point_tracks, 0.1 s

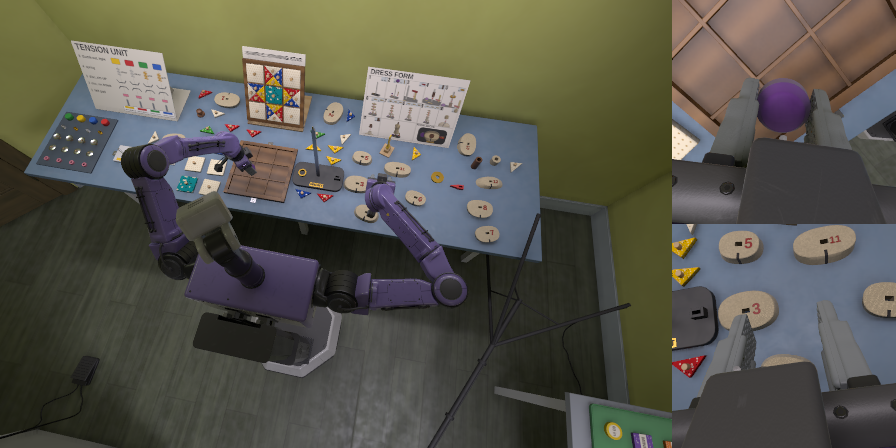R 164 -161 1227, 13 -39 91, 98 17 -7, 50. L -356 -233 1393, 17 26 95, 48 82 -31, 38. Base. Camera 1331, -1 -36 -93
0: (379.2, 188.9, 1.118)
1: (370.2, 177.6, 1.229)
2: (389.2, 180.6, 1.224)
10: (236.3, 153.7, 1.279)
11: (252.2, 172.3, 1.384)
12: (246.5, 161.6, 1.402)
base: (0.000, 0.000, 0.000)

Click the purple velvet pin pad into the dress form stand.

0: (379.3, 188.9, 1.118)
1: (370.2, 177.6, 1.229)
2: (389.2, 180.6, 1.224)
10: (255.3, 153.0, 1.274)
11: (268.1, 168.7, 1.384)
12: (266.6, 164.8, 1.390)
